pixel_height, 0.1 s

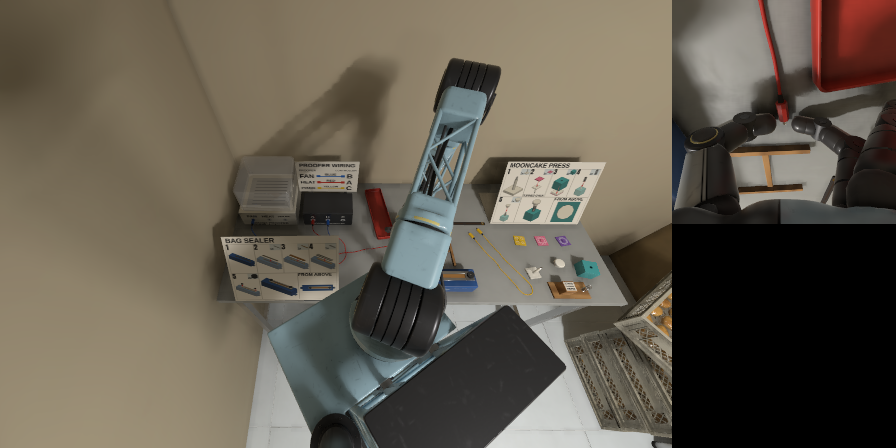R 318 1088 592, 9 99 4, 7 -5 100, 18, tips 0 -22 158, 30 125 157, 0 20 160, -30 124 157. Base. Head -32 57. Camera 1097, 0 84 54, 100 0 0

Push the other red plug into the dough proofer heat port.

R404243008500500499499t500500500i500499501m500499500r500500500 B500500500
